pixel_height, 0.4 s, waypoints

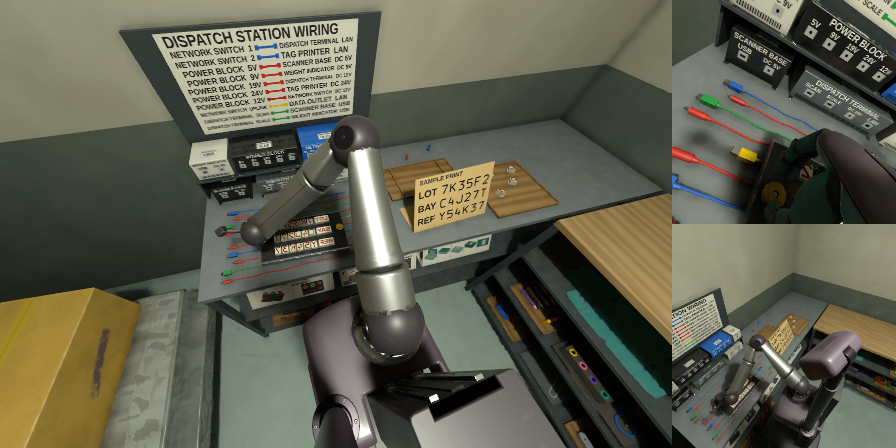R -269 712 432, -13 99 -1, -11 0 99, 34, tips 15 22 124, 24 71 126, 6 72 126, -10 40 66, -21 39 60. Base. Camera 772, 0 83 56, 100 0 0

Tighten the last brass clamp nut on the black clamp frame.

R263236058505382494499t500500500r500500500l500500500 B500500500
